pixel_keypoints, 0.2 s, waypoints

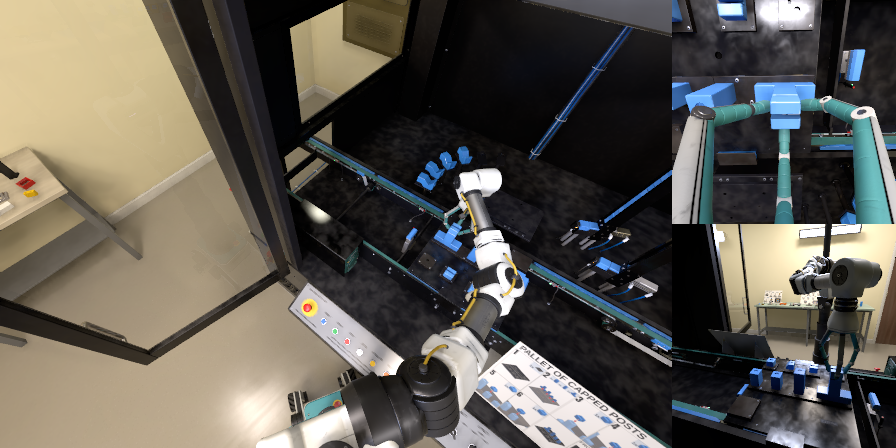R 509 17 1196, 0 56 83, -34 -78 53, 35, tips 0 -24 199, 24 15 199, -17 10 199. Base. Camera 1277, -1 -56 -83

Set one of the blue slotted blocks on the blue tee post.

R629479501621510504616499498t500511497i486487495m506495498 B500500500
